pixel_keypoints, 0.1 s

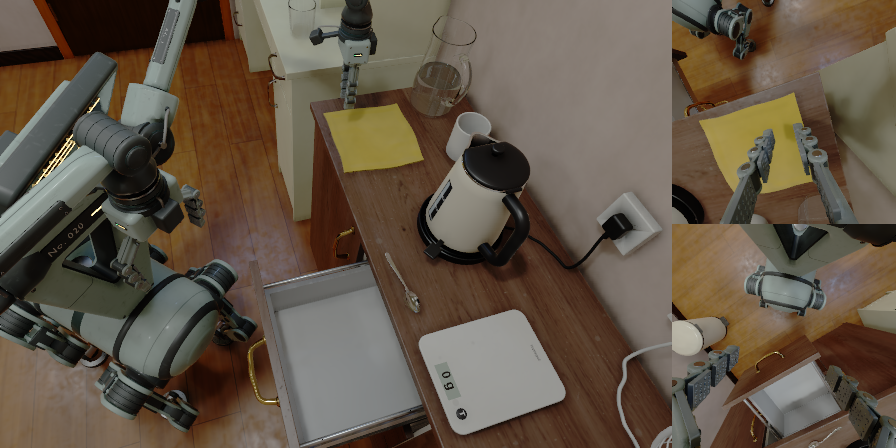R -255 45 661, -7 53 84, 47 -73 50, 116. L 28 -304 1009, -7 57 82, -19 -81 55, 30. Camera 1563, 7 -54 -84

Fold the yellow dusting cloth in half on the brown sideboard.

R313477500306594500364494500 L527245535518301531524320532
